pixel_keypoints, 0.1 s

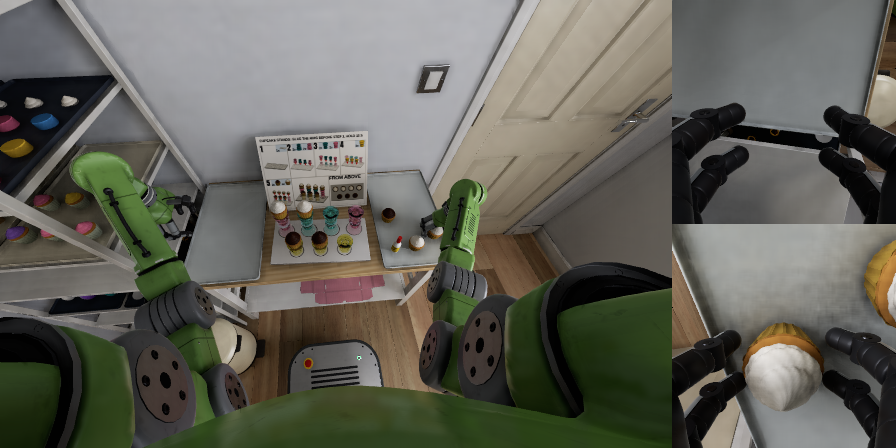R 387 28 878, 1 46 89, -100 -4 3, 61, tips 19 -38 146, 18 38 146, -18 38 147, -18 -38 147. L -449 -5 662, -2 36 93, 9 93 -36, 57, tips 18 36 147, 18 -36 147, -18 -36 147, -18 36 147. Base. Camera 781, 0 -55 -84

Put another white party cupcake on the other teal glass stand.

R610487502608510501585508502t500500500i500500500m500501500r500500499 L318469500346512502350480497i500499499m500500500r500501500 B500500500
